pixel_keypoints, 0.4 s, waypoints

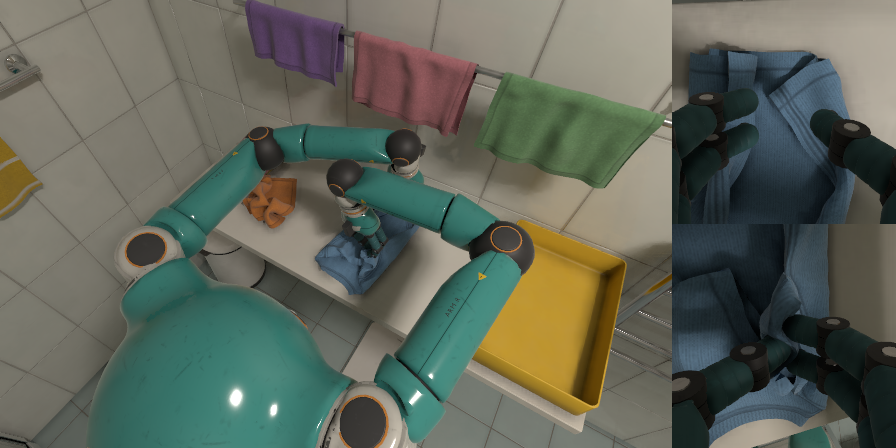R 80 54 896, 26 60 75, 74 37 -56, 0, tips 0 -5 143, 12 8 146, -12 8 145. L 181 -73 974, 20 34 92, 80 49 -35, 30, tips 0 24 146, 12 -23 147, -12 -23 147. Base. Camera 1667, -2 -61 -79

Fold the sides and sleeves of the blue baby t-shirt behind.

R506478525518521522523527520t500508496i500493497m500493497 L568424500579464499560448501t500500500i500500500m500501500
